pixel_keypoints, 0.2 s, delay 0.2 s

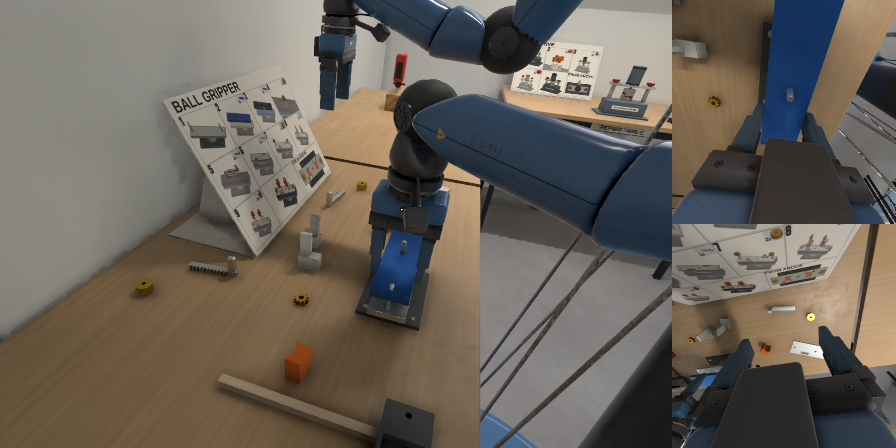R -1 -266 792, -6 85 52, 30 -48 82, 94. L 91 61 552, -6 84 54, 94 22 -25, 56. Base. Camera 426, 6 -85 -52

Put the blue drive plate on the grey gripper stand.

R502217500 L573453502582569504539553500 B500500500
